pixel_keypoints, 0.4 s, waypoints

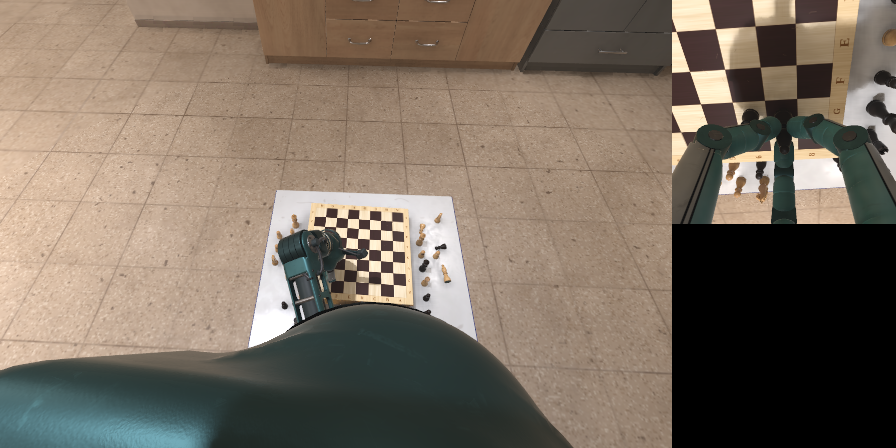R -29 121 833, 0 52 86, -61 68 -41, 9, tips 0 -12 152, 10 6 152, -12 7 152. Camera 1264, 0 -52 -86

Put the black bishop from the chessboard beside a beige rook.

R464541471471567472466575476t500508496i489494494m511494494
